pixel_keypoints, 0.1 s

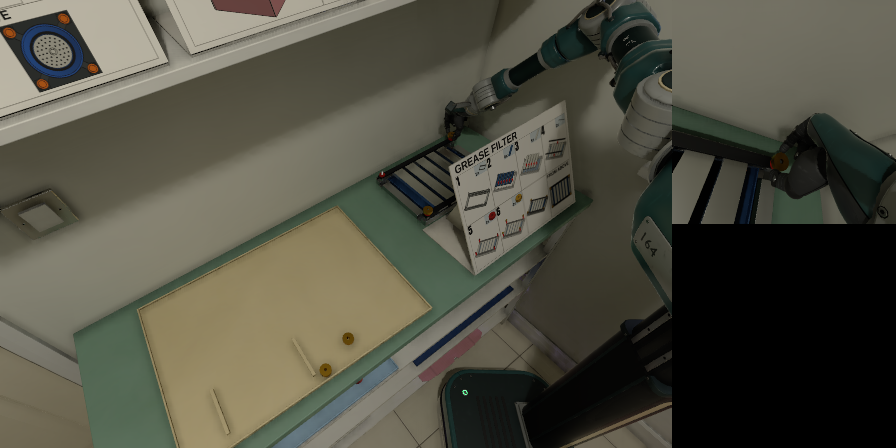R 392 -308 1200, 7 64 76, -31 -71 63, 16, tips 16 25 124, 15 68 126, 7 44 69, -10 41 62, -22 41 56. Base. Camera 1649, -7 -65 -76

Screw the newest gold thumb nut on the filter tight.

R620316500615367503612360497t487503500i512498500m500500499r500500500l500500499 B500500500
